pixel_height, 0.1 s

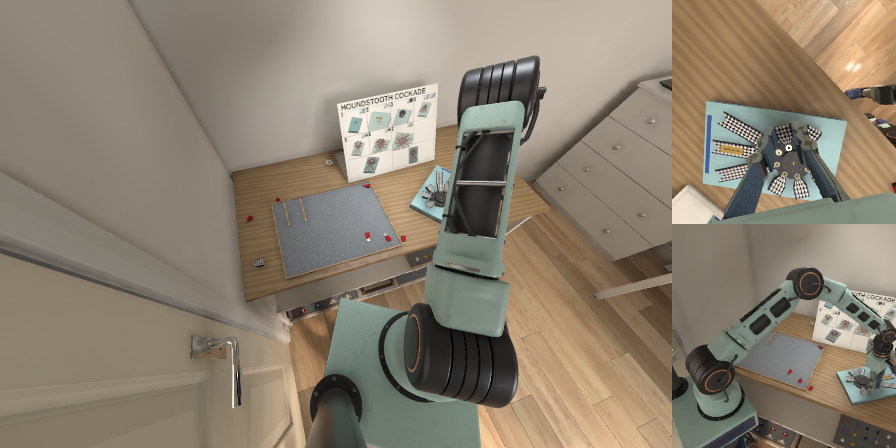R 469 668 526, 10 99 -1, -22 1 -98, 25. Base. Camera 731, 0 86 52, 100 0 0

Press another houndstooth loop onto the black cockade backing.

R459195063500500500475 B500500500
